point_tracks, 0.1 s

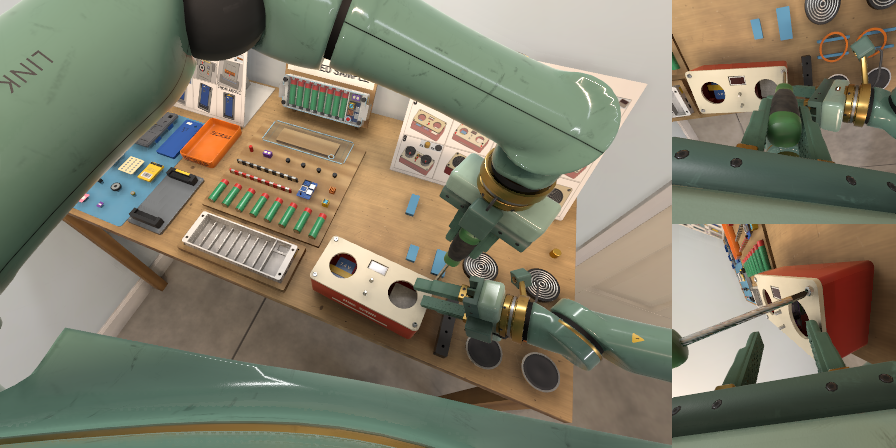R 155 121 553, -81 -13 58, 37 65 67, 49. L 182 23 448, -1 52 86, 71 60 -35, 29. Base. Camera 638, 0 -53 -85
0: (501.5, 313.4, 0.484)
1: (420.8, 282.7, 0.530)
2: (428.2, 302.7, 0.576)
10: (505.0, 187.1, 0.345)
11: (480.0, 250.8, 0.439)
12: (450.3, 229.2, 0.456)
base: (0.000, 0.000, 0.000)

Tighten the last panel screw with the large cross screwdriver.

0: (500.8, 313.6, 0.486)
1: (420.4, 283.0, 0.533)
2: (428.1, 303.5, 0.579)
10: (503.4, 185.3, 0.346)
11: (478.6, 242.6, 0.445)
12: (450.1, 234.9, 0.451)
